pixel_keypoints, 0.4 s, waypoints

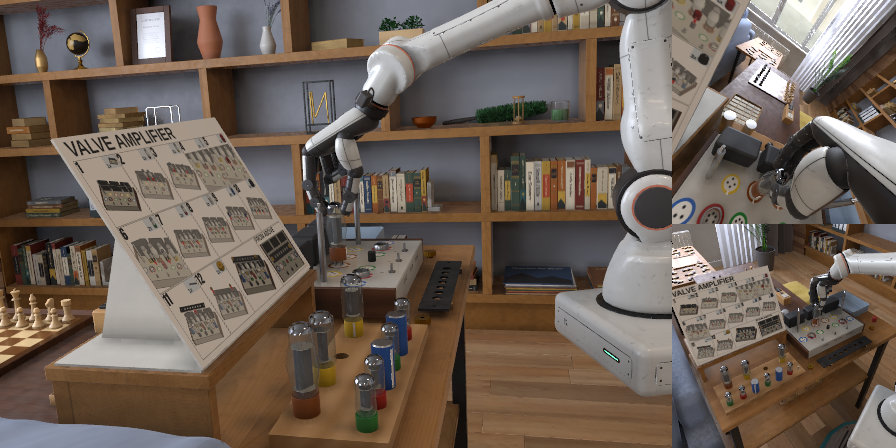R -3 -35 1292, 6 98 20, -89 -3 46, 23, tips 21 42 176, 34 86 179, 9 86 178, -14 61 80, -31 59 72. Base. Camera 1178, -6 -98 -20

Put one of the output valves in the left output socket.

R494384500504476503492475498t503522493i498487496m500491496r500500500l501500500 B500500500
